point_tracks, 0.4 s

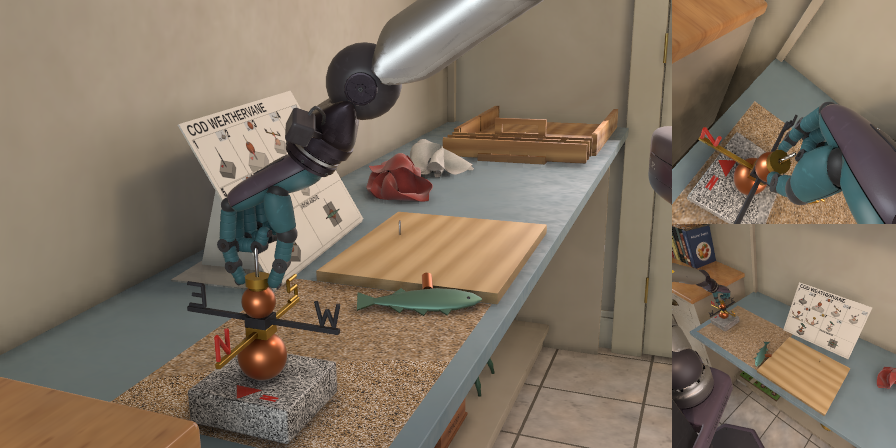R -84 54 870, 0 98 20, -94 -7 34, 12, tips 15 29 125, 15 69 126, 7 44 74, -10 40 66, -21 40 59. Base. Camera 1257, -3 -96 -28
0: (255.7, 163.2, 0.845)
1: (271.7, 274.4, 0.865)
2: (244.6, 271.7, 0.875)
3: (0.015, 0.029, 0.125)
4: (0.015, 0.069, 0.126)
5: (0.007, 0.044, 0.074)
6: (-0.010, 0.040, 0.066)
7: (-0.021, 0.040, 0.059)
base: (0.000, 0.000, 0.000)

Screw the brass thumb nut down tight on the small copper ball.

0: (255.7, 163.2, 0.845)
1: (266.4, 273.8, 0.867)
2: (249.7, 272.1, 0.873)
3: (0.017, 0.050, 0.119)
4: (0.017, 0.050, 0.121)
5: (0.007, 0.044, 0.071)
6: (-0.010, 0.040, 0.063)
7: (-0.020, 0.039, 0.056)
